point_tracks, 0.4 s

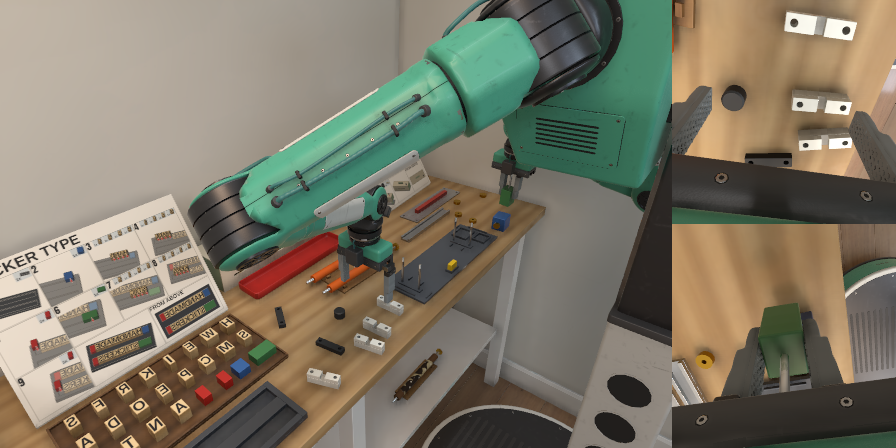R 511 -93 1333, 5 84 54, 70 36 -61, 29. L 65 134 984, 5 87 49, 74 30 -60, 110. Base. Camera 694, -5 -87 -49
0: (514.7, 154.2, 1.268)
1: (500.0, 188.9, 1.348)
2: (515.6, 194.2, 1.318)
10: (363.8, 237.7, 0.925)
11: (389.0, 296.3, 0.945)
12: (342.6, 273.5, 1.024)
base: (0.000, 0.000, 0.000)

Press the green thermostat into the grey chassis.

0: (500.9, 168.1, 1.201)
1: (486.3, 202.4, 1.285)
2: (499.1, 207.5, 1.263)
10: (363.7, 237.9, 0.925)
11: (388.9, 296.5, 0.945)
12: (342.5, 273.6, 1.023)
